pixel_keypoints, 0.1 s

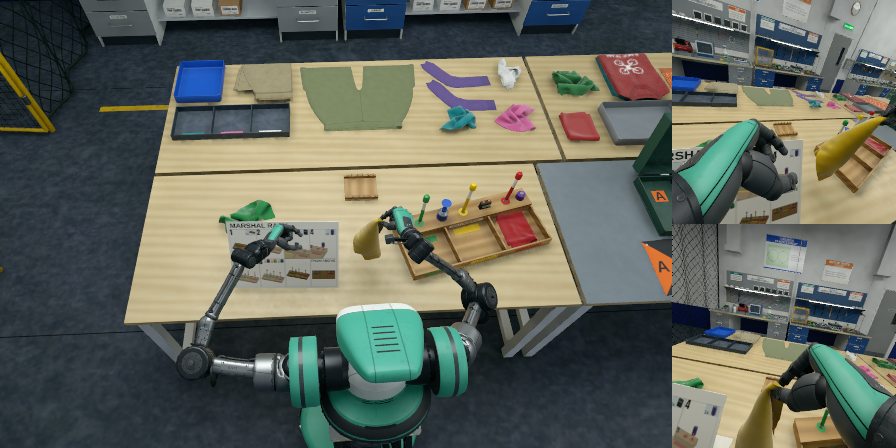R 158 -14 1558, -49 6 87, 13 -98 14, 0, tips 15 38 125, 17 51 126, 6 45 63, -10 43 56, -22 42 50. L -125 56 1570, 76 26 59, 3 90 -44, 17, tips 15 -25 124, 15 -69 126, 6 -43 74, -10 -41 66, -21 -39 59. Base. Camera 1725, 0 -53 -84

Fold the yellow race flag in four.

R568488501545497501546488501t505540478i508462476m500500501r500500500l501499501 L432510501462532499462514502t500501500i500500500m500500500l500500500 B448501494
